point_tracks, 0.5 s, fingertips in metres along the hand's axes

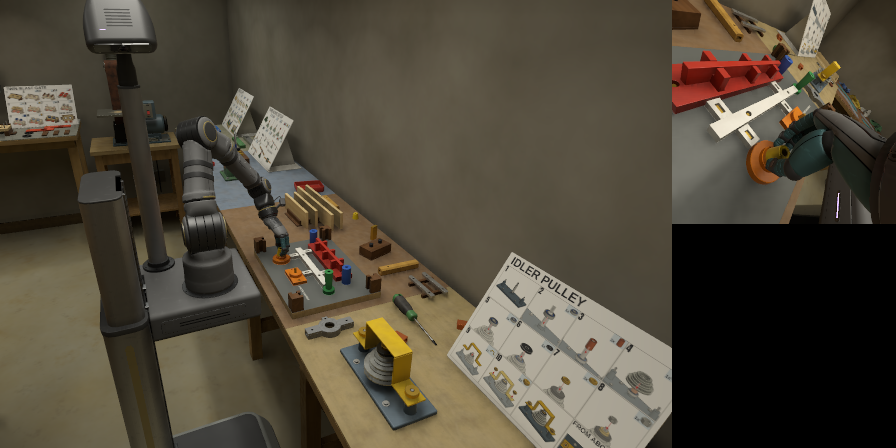R -178 87 1480, 1 90 43, 57 35 -75, 17, tips 13 23 104, 18 52 106, 3 54 105. Base. Camera 765, 2 -91 -42
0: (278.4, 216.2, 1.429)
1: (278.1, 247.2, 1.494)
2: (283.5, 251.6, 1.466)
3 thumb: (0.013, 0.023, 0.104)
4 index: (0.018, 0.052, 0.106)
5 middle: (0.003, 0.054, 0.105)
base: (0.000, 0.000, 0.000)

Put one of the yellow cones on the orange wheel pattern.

0: (278.4, 216.2, 1.429)
1: (277.7, 246.8, 1.496)
2: (283.9, 251.9, 1.464)
3 thumb: (0.013, 0.019, 0.105)
4 index: (0.018, 0.056, 0.106)
5 middle: (0.003, 0.057, 0.106)
